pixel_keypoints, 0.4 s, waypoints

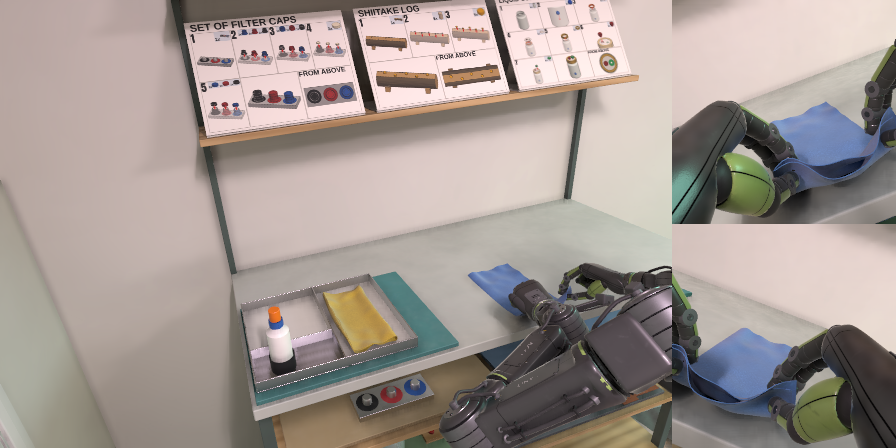R 582 177 1073, -44 63 64, -31 -78 55, 0, tips 16 41 122, 24 56 124, 6 55 124, -10 43 56, -22 42 51. L 482 200 1044, 30 47 83, 31 77 -55, 0, tips 16 -43 123, 23 -56 125, 6 -55 124, -10 -43 56, -22 -41 51. Base. Camera 699, -9 -91 -41

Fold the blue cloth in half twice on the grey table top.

R759532517725583511720574512t501510496i499494498m499496497r500500499l501499501 L689565519690602512685592513t501489496i499507497m500506497r500500500l500500500 B500500500
